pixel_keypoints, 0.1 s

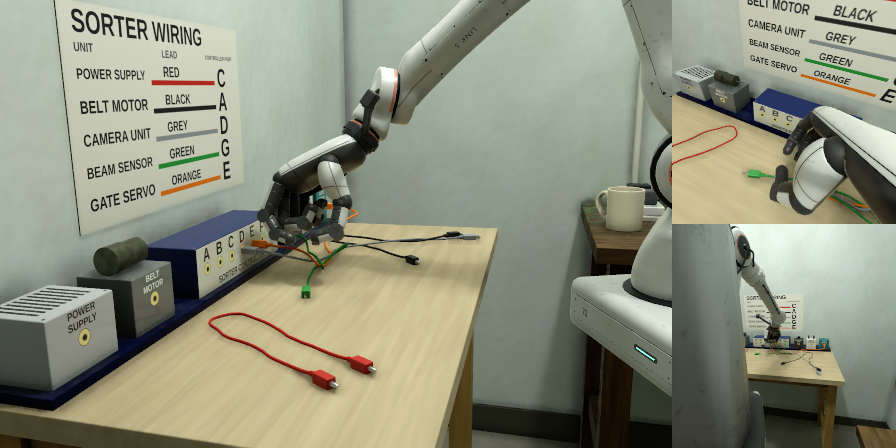R -52 36 1010, -4 97 -23, -97 1 24, 10, tips 24 44 154, 25 90 157, 9 62 105, -14 57 93, -30 55 84. Base. Camera 303, -3 -98 -20

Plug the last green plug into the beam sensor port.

R468439491475549492459549487t500500501i500500500m500500500r500500500l500500499 B500500500
